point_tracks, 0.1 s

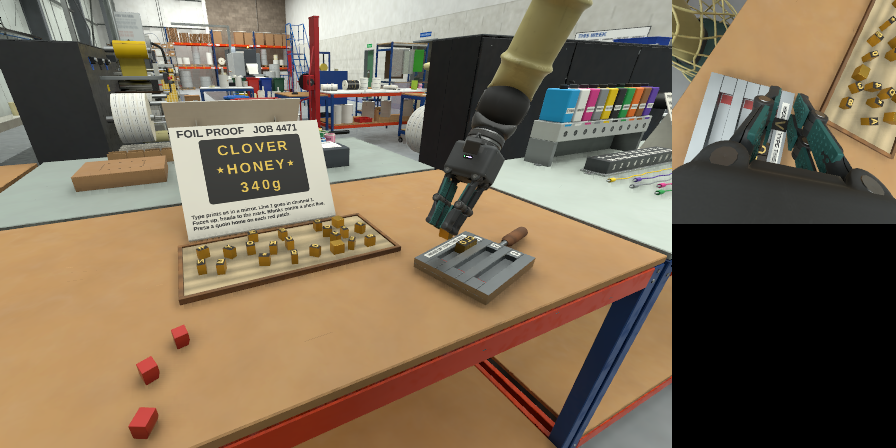R 204 -7 599, -43 90 6, -61 -34 71, 20. Base. Camera 1210, 0 -90 -43
0: (473.4, 161.0, 0.592)
1: (453.3, 223.0, 0.585)
2: (435.0, 215.8, 0.614)
base: (0.000, 0.000, 0.000)

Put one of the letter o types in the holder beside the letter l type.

0: (483.8, 165.9, 0.601)
1: (462.7, 226.4, 0.596)
2: (448.3, 221.0, 0.617)
